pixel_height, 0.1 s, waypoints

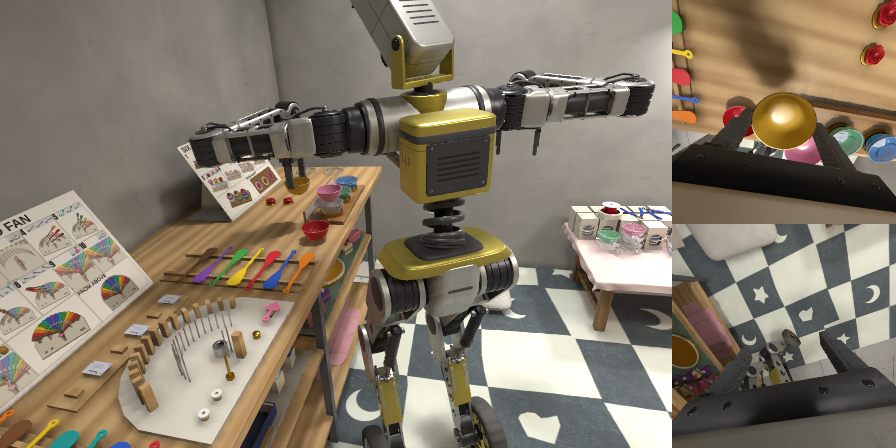R 539 386 1250, 0 100 0, 92 0 -40, 95. L -160 400 1192, 0 100 0, 31 0 95, 83. Base. Camera 552, -4 43 90, 100 9 0

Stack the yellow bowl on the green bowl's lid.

R515150166 L309171163500500499495 B500500500
